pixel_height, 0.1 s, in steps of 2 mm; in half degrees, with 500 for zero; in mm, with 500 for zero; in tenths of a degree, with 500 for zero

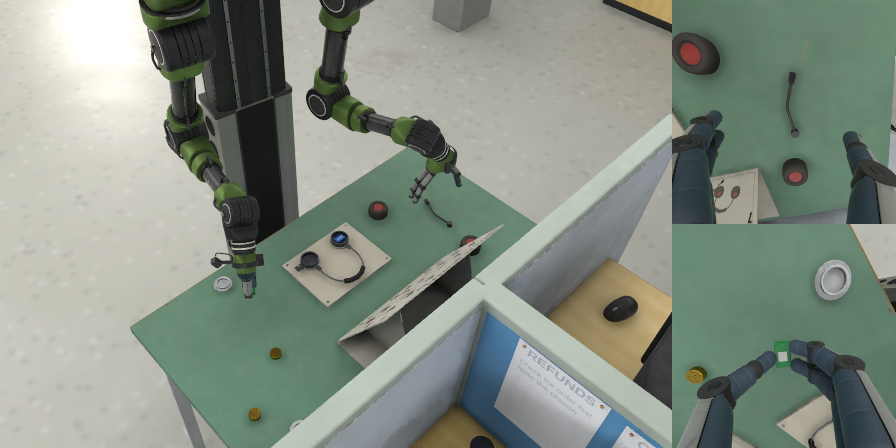R -226 1380 1029, -1 100 3, -12 -3 99, 13, tips 0 -17 145, 12 14 146, -12 14 146. L 296 1344 1361, 0 100 0, 92 0 38, 126, tips 0 75 145, 12 -74 147, -12 -74 147. Base. Camera 2307, 0 74 67, 100 0 0

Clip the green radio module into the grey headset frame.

R271272463501474499487t500503499i500498500m500498500 L436189482500500500500
